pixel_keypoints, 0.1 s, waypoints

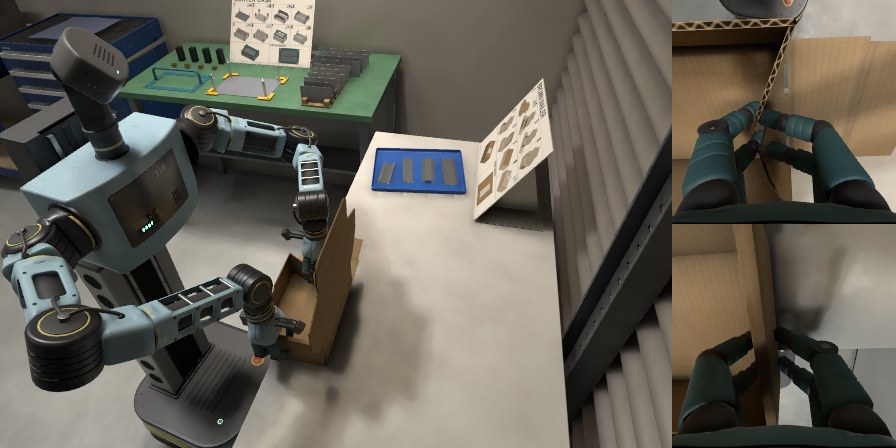R -129 282 967, 16 75 64, -31 65 -69, 5, tips 19 -25 130, 19 -4 130, -19 -2 129, -19 -24 129. L -40 122 1141, 5 75 66, 30 -65 70, 0, tips 18 -17 116, 19 -31 134, -19 -26 134, -19 -11 112. Base. Camera 1687, -6 -74 -67

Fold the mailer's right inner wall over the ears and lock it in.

R428640503443685501440695506t500503499i500499499m500498499r500499500 L480522503485566505482574505t501490490i500524495m500520495r500490492 B500500500
